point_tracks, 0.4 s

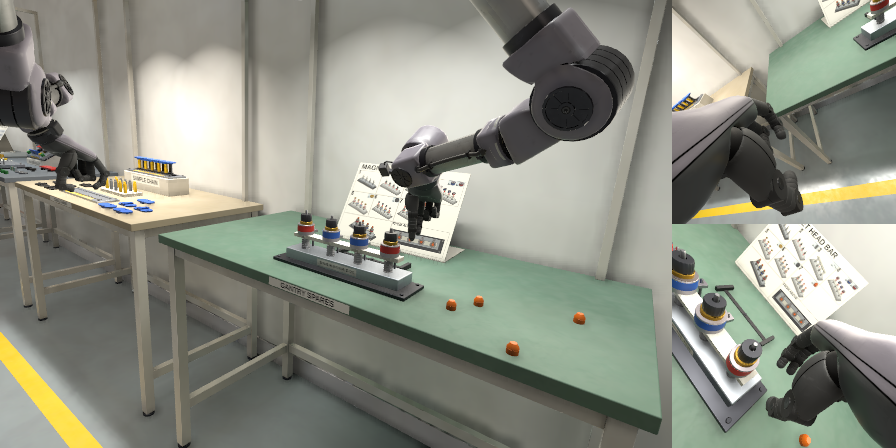R 180 18 920, -5 97 23, 27 -21 94, 39, tips 15 20 124, 23 74 125, 5 74 125, -11 40 66, -27 38 59. L -606 -79 941, -5 97 23, -35 20 -91, 26, tips 16 -18 109, 23 -75 110, 5 -43 74, -11 -40 66, -27 -38 59. Base. Camera 1235, 5 -97 -23
0: (417.2, 179.6, 0.892)
1: (411.0, 233.8, 0.892)
2: (413.2, 228.0, 0.947)
3: (0.015, 0.020, 0.124)
4: (0.023, 0.074, 0.125)
5: (0.005, 0.074, 0.125)
6: (-0.011, 0.040, 0.066)
7: (-0.027, 0.038, 0.059)
10: (76.7, 138.9, 0.913)
11: (72.6, 191.3, 0.920)
12: (90.8, 188.9, 0.962)
13: (0.016, -0.018, 0.109)
14: (0.023, -0.075, 0.110)
15: (0.005, -0.043, 0.074)
16: (-0.011, -0.040, 0.066)
17: (-0.027, -0.038, 0.059)
base: (0.000, 0.000, 0.000)

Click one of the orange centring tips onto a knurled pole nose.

0: (450.8, 218.5, 0.853)
1: (443.4, 273.8, 0.860)
2: (445.4, 267.8, 0.901)
3: (0.016, 0.027, 0.123)
4: (0.023, 0.071, 0.124)
5: (0.005, 0.070, 0.124)
6: (-0.011, 0.040, 0.065)
10: (76.2, 138.6, 0.913)
11: (72.1, 191.1, 0.919)
12: (90.3, 188.7, 0.962)
14: (0.024, -0.075, 0.110)
15: (0.005, -0.043, 0.073)
16: (-0.012, -0.040, 0.065)
